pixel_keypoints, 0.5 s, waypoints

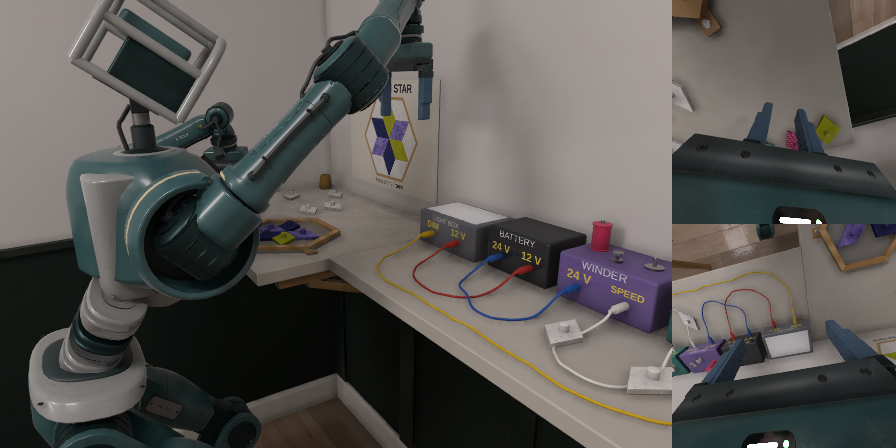R 130 -215 947, 3 96 29, -49 -24 84, 110. L -285 -91 1368, 7 90 43, -98 -1 20, 32. Base. Camera 373, -3 -96 -29

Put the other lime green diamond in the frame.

R567232500 L371392558366452546384449565 B500500500
